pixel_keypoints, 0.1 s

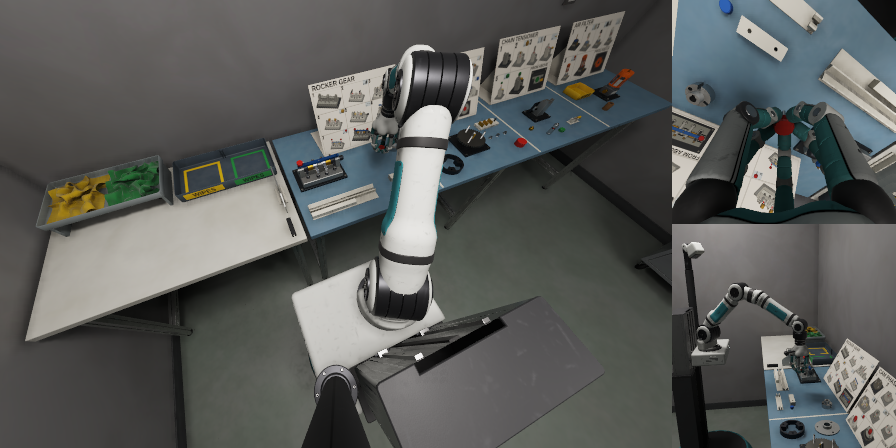R 185 -311 907, 1 50 87, -100 1 0, 20, tips 0 -18 147, 17 -5 146, 11 14 146, -10 15 147, -17 -5 147. Base. Camera 783, 0 -50 -87

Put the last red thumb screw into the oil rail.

R540343502538382504533384500t500517490i482507489m486481486r513480486l523508485 B500500500
